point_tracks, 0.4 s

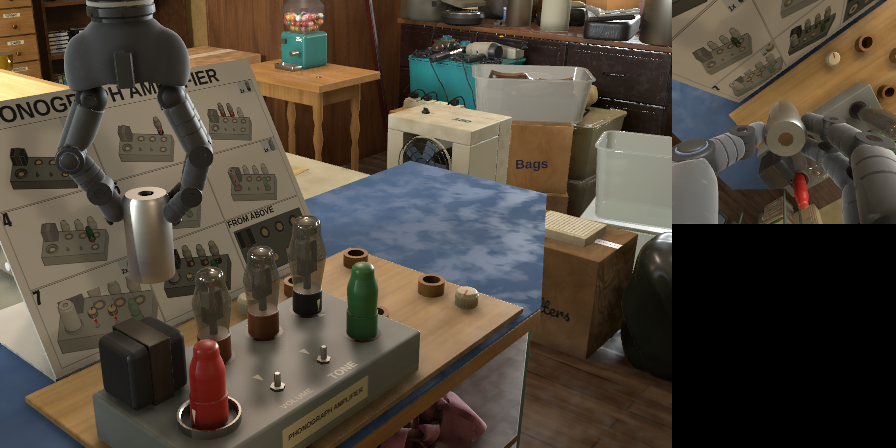R -189 -23 775, 2 93 38, 98 -9 16, 35, tips 0 -30 176, 15 28 178, -15 27 178. Camera 458, 0 -93 -37
0: (128.7, 78.6, 0.730)
1: (115.0, 202.0, 0.771)
2: (171.7, 197.3, 0.779)
3: (0.000, -0.030, 0.176)
4: (0.015, 0.028, 0.178)
5: (-0.015, 0.027, 0.178)

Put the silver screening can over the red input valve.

0: (139.3, 35.3, 0.656)
1: (133.2, 173.7, 0.698)
2: (178.0, 170.1, 0.704)
3: (0.000, 0.000, 0.164)
4: (0.015, 0.004, 0.170)
5: (-0.015, 0.004, 0.170)
